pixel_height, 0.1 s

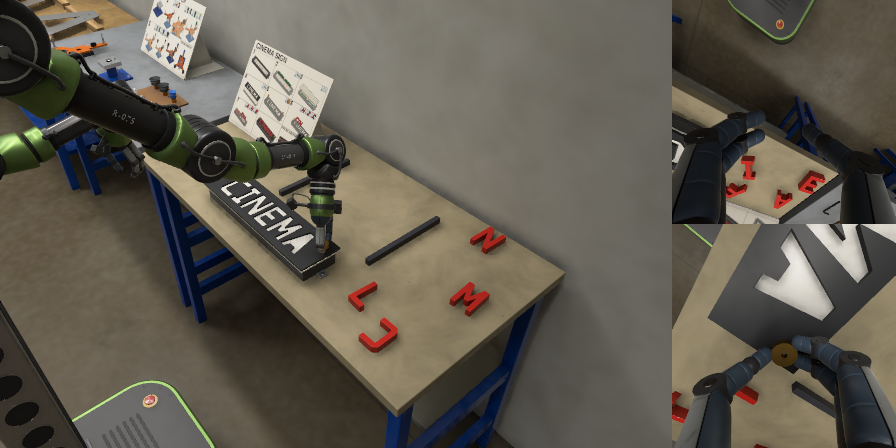R -34 885 987, 0 100 2, 10 -2 99, 21, tips 0 -21 145, 12 17 145, -12 17 146. L -573 821 1219, 4 100 5, -93 2 38, 40, tips 0 29 145, 12 -28 146, -12 -28 146. Base. Camera 961, 0 64 77, 100 0 0

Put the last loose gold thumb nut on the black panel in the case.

R323241078506445500505t500497500i500503500m500504500 L149160138509476486503t500501501i500499501m500499500 B500500500
